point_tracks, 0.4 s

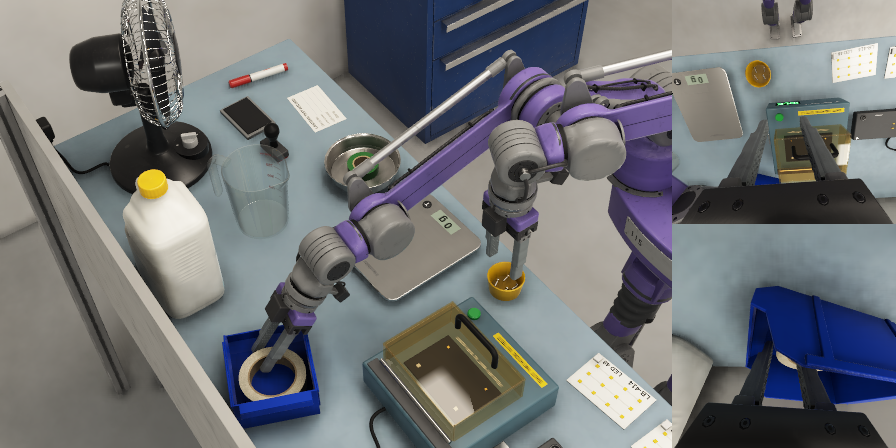R -123 223 1609, -46 73 51, 40 68 -62, 31. L 263 57 1494, 6 65 76, 56 61 -56, 46. Camera 1383, -6 -65 -76
0: (293.0, 306.1, 1.548)
1: (256.8, 343.3, 1.625)
2: (267.5, 366.5, 1.594)
10: (509.2, 208.7, 1.403)
11: (517.1, 272.6, 1.475)
12: (489.4, 246.0, 1.512)

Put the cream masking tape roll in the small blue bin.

0: (289.5, 281.6, 1.497)
1: (251.8, 320.9, 1.574)
2: (262.8, 344.5, 1.543)
10: (509.2, 208.7, 1.403)
11: (517.1, 272.5, 1.475)
12: (489.5, 245.9, 1.512)
